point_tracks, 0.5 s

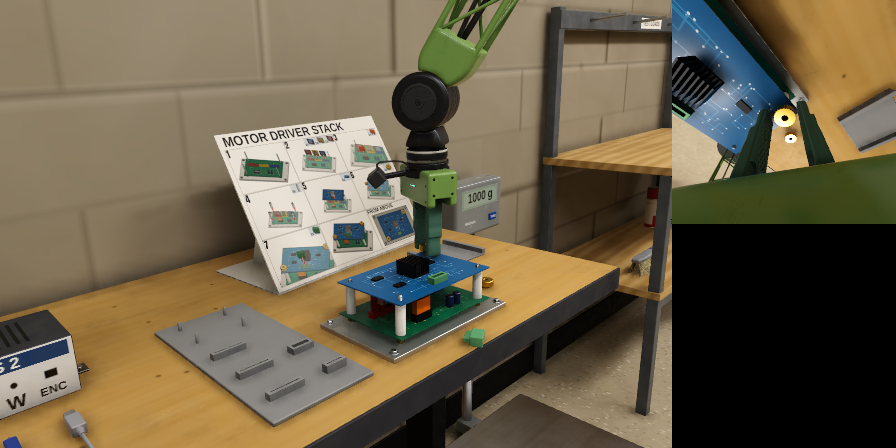R 149 45 901, 5 96 26, -28 -24 93, 32. Base. Camera 1157, -5 -96 -26
0: (425.9, 178.5, 0.869)
1: (433.5, 255.6, 0.877)
2: (419.6, 246.4, 0.925)
base: (0.000, 0.000, 0.000)

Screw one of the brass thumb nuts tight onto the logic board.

0: (426.1, 177.9, 0.869)
1: (442.1, 252.1, 0.889)
2: (411.1, 248.8, 0.912)
